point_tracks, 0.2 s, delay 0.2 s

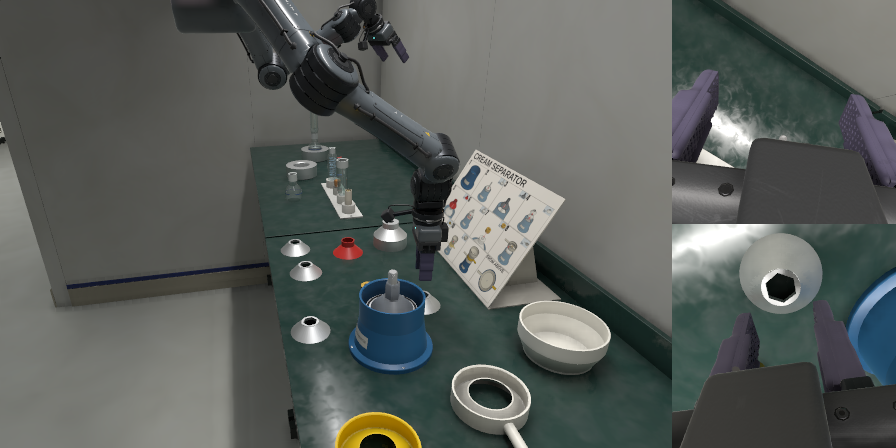R 203 106 1090, 1 91 41, -1 41 -91, 43. L 199 -573 1612, 55 53 65, 58 31 -75, 94. Base. Camera 642, -2 -91 -41
0: (426.1, 221.3, 1.041)
1: (420.5, 261.9, 1.119)
2: (424.9, 275.6, 1.061)
10: (375.7, 28.2, 1.535)
11: (404.7, 56.7, 1.570)
12: (382.2, 55.3, 1.655)
base: (0.000, 0.000, 0.000)

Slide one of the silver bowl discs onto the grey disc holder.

0: (425.0, 237.8, 1.061)
1: (419.8, 276.6, 1.139)
2: (424.0, 290.8, 1.081)
